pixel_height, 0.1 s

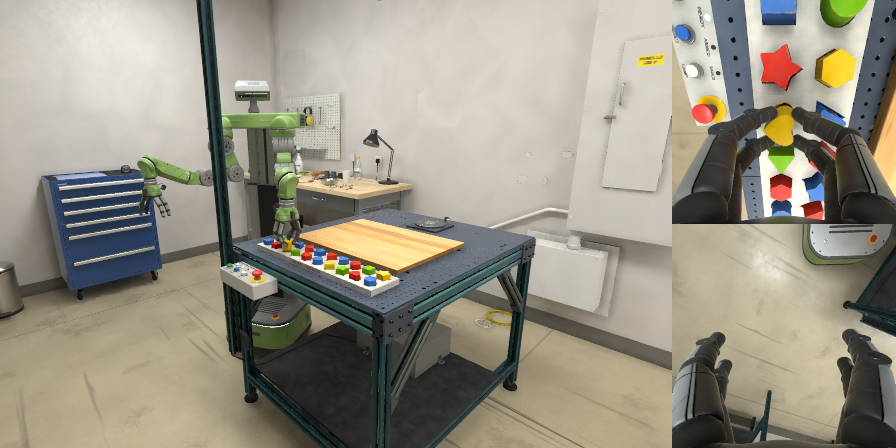R -936 434 1912, 0 100 0, 94 0 -35, 126, tips 18 -74 147, 18 74 147, -18 74 147, -18 -74 147. L -204 460 1486, -4 100 4, 75 0 66, 14, tips 18 15 146, 18 -15 146, -18 -17 146, -18 16 146. Base. Camera 523, 0 25 97, 100 1 0

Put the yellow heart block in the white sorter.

L286241060500500500486t500497499i500505498m500505498r500495498 B500500500
